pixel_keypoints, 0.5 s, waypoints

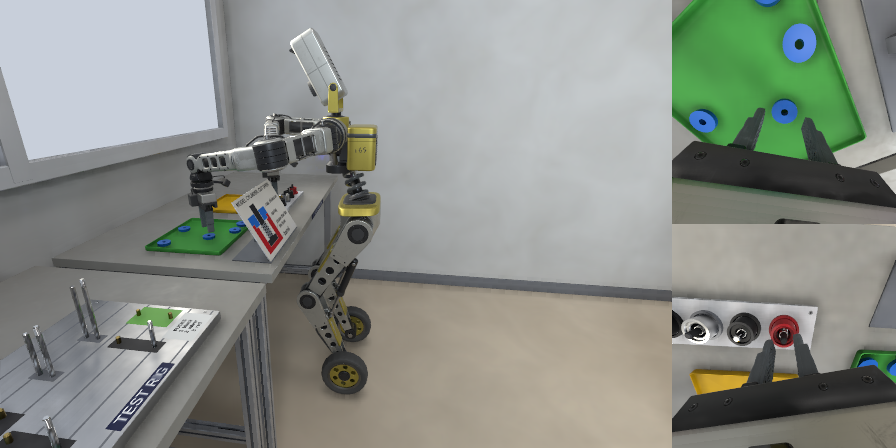R -248 -117 1415, 0 94 34, 14 34 -93, 26. L -427 6 1151, 0 94 34, 60 27 -75, 52. Base. Camera 449, 0 -94 -34

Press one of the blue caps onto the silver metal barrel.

R437409500439451500439455500 L367449500
